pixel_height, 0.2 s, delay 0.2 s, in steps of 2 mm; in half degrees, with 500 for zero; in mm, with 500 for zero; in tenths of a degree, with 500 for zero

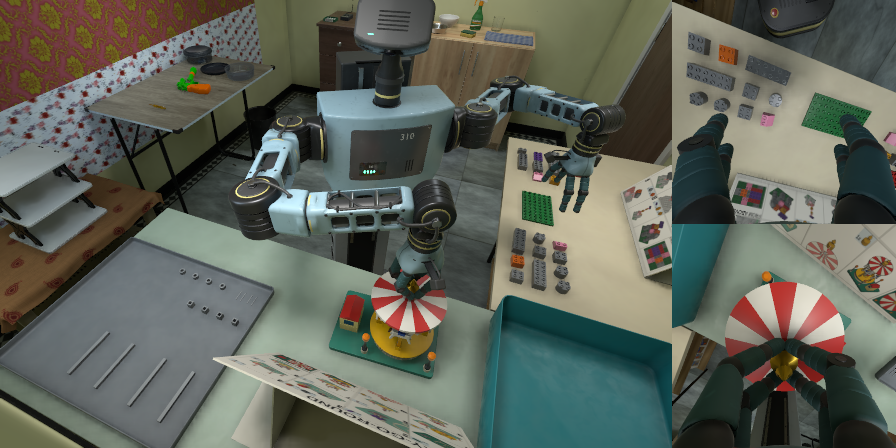R 161 595 440, 0 100 0, -98 0 -19, 0, tips 19 -6 130, 19 8 130, -19 7 130, -19 -6 130. L 639 617 785, 0 100 1, 6 -1 100, 112, tips 19 66 131, 19 -66 131, -19 -66 131, -19 66 131. Base. Camera 1575, 0 69 73, 100 -1 0

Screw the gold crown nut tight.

R411286490500441500525t499485501i500512501m500514502r500486501 L560191479t500500499i500500500m500500500r500500500 B500500500
